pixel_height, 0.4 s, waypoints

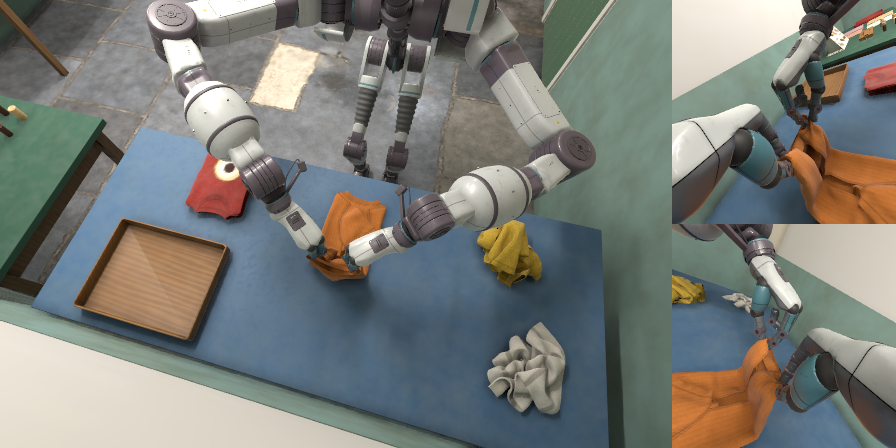R -72 875 305, 14 98 -12, 54 -18 -82, 0, tips 23 49 152, 24 70 154, 9 55 79. L 36 874 269, -22 98 -4, 87 21 45, 0, tips 22 -48 152, 25 -69 154, 9 -56 79. Base. Camera 1053, -2 92 40, 100 2 0

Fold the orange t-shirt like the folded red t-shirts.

R323223183494500503500t501520492i503481492m500500500 L364235182494501503500t502480493i504521491m500500500 B500500500
